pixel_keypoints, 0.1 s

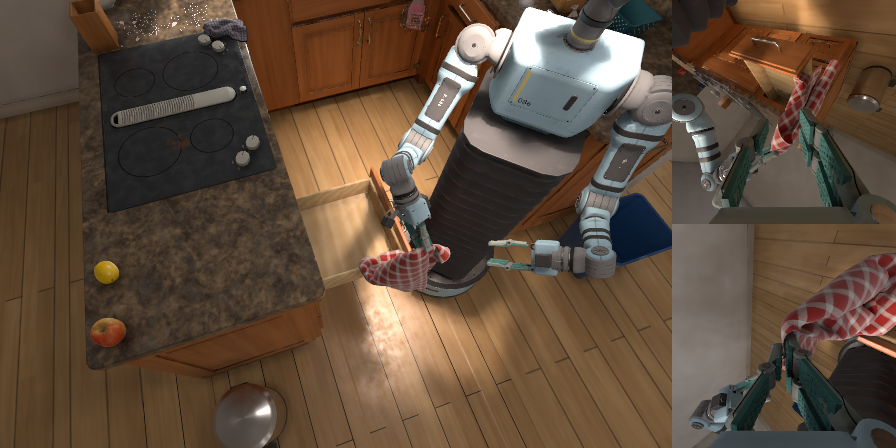R 236 57 969, 41 79 46, -40 -30 87, 3. L 439 80 1006, -82 -5 58, 3 99 12, 40. Camera 1970, 0 -44 -90

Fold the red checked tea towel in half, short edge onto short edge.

R573476500591534496584527503 L708553502659561499659530490
